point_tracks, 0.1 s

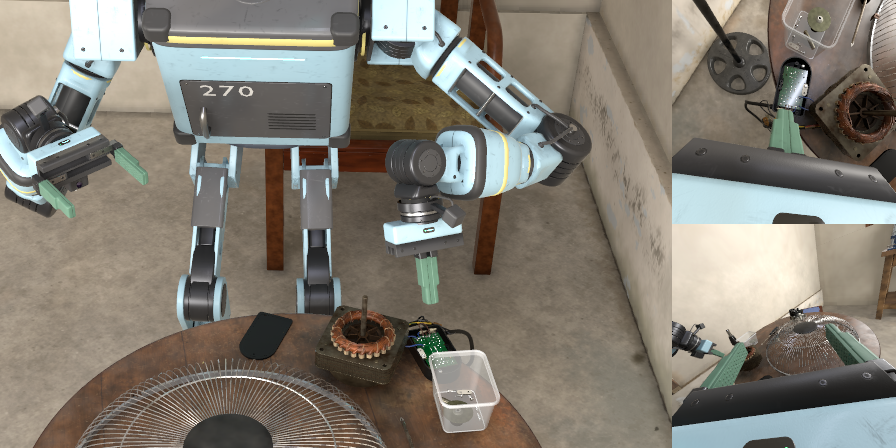R -329 -47 1521, 66 51 -55, -75 41 -52, 110. L 145 110 1647, 12 98 17, -94 17 -28, 0. Camera 1135, 3 -81 -59
0: (60.6, 150.5, 1.587)
1: (142.7, 172.9, 1.555)
2: (64.0, 208.4, 1.487)
10: (420.8, 218.4, 1.627)
11: (423.1, 295.5, 1.645)
12: (435.0, 293.1, 1.650)

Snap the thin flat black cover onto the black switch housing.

0: (60.7, 150.5, 1.587)
1: (142.7, 172.9, 1.555)
2: (64.0, 208.4, 1.487)
